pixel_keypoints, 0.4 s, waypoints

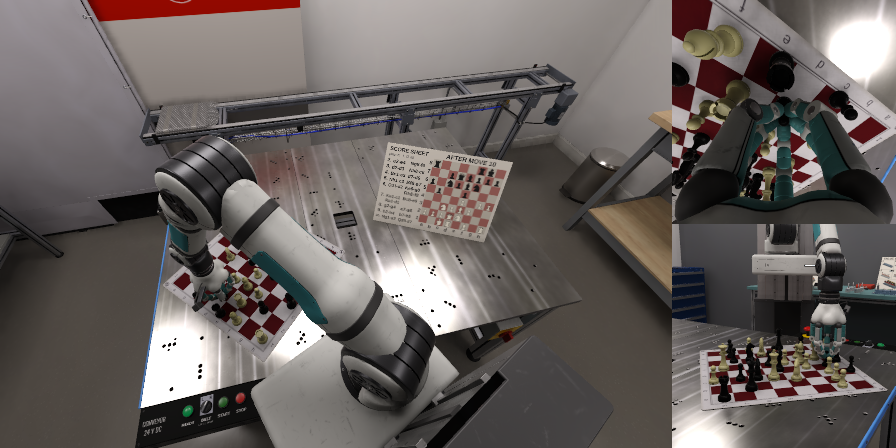R -366 214 924, 0 62 79, -59 -64 49, 13, tips 0 -14 147, 13 -4 147, 9 12 147, -9 12 147, -14 -4 147. Base. Camera 902, 0 -62 -78

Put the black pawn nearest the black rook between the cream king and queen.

R370568490384600494382593488t500507497i488503494m493491495r507491495l511503495 B500500500
